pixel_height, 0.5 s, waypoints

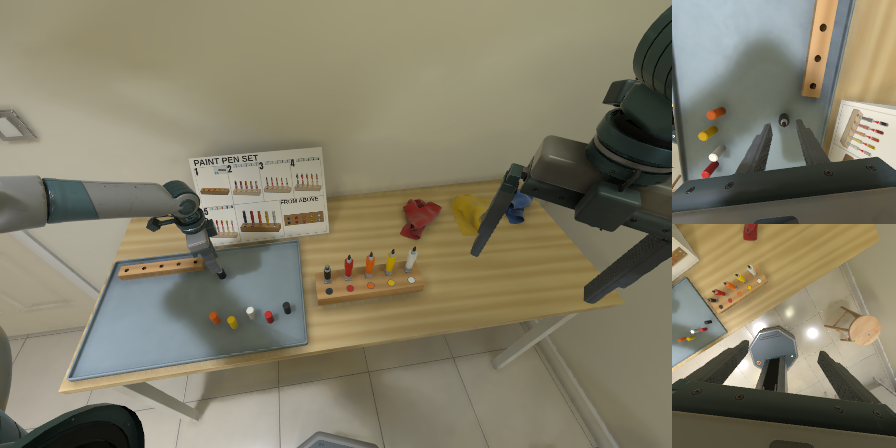R 260 327 216, 0 100 -1, 86 0 -51, 128. L -363 730 497, 0 100 0, -40 0 92, 44. Base. Camera 815, 0 75 67, 100 0 0

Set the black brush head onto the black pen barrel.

R532266488 L221272025 B500500500
